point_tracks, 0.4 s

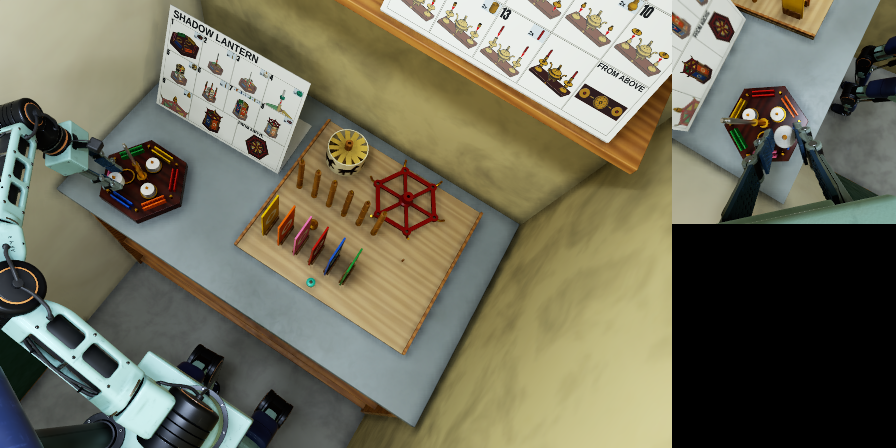R -538 -115 1202, 22 30 93, 16 93 -33, 34. Base. Camera 1321, 12 -33 -93
0: (77.1, 154.0, 1.090)
1: (111.9, 165.1, 1.211)
2: (112.0, 185.2, 1.193)
base: (0.000, 0.000, 0.000)

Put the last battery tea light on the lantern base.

0: (88.0, 145.8, 1.178)
1: (118.4, 157.4, 1.298)
2: (120.0, 172.5, 1.284)
